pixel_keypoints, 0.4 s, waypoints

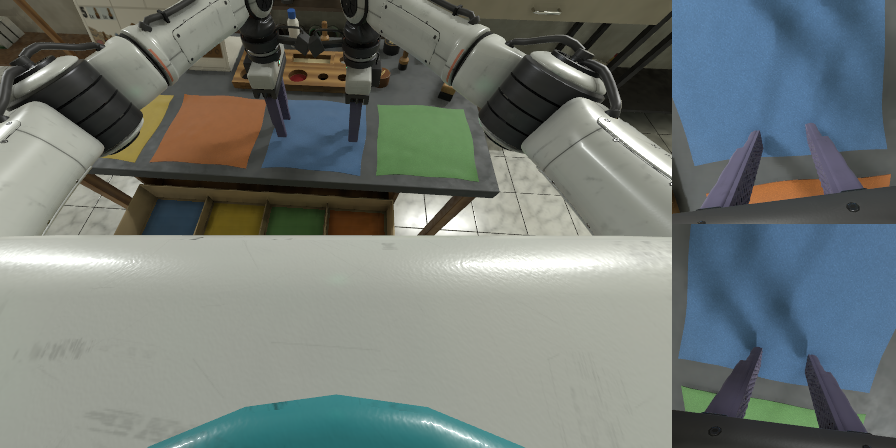R 46 -250 584, 0 41 91, 6 -91 41, 52. L -139 -266 591, 0 41 91, -6 91 -41, 52. Base. Head 0 66. Camera 1258, 0 -41 -91

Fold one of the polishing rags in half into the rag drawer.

R520297519516377517517347515 L438289523447369519451339518
